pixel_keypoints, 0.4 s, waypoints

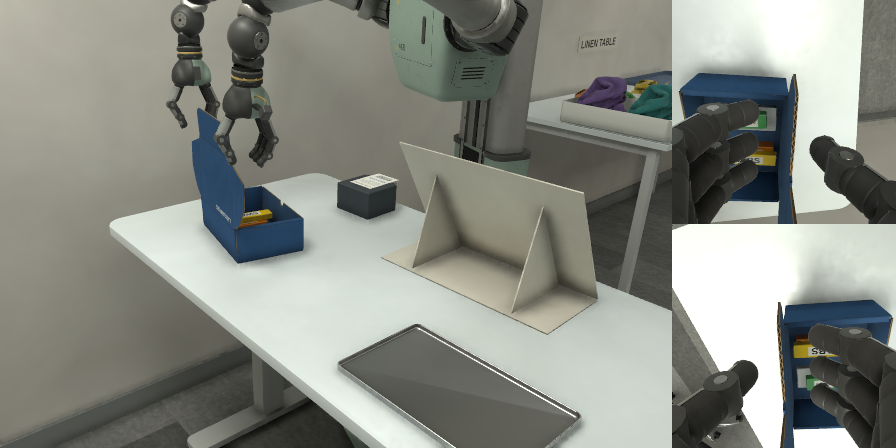R -347 -252 1510, 0 96 29, 88 -14 45, 34, tips 0 -27 145, 23 25 146, 0 25 147, -23 25 147. L -183 -136 1239, -9 89 46, -88 14 -45, 34, tips 0 27 145, 23 -25 147, 0 -25 146, -23 -25 147. Base. Camera 1361, 2 -92 -38

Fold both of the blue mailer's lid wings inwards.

R355272498348348499367346497t500500499i500500499m500500499r500500499 L406312498390401496418398499t500500500m500500500r500499500 B499500500
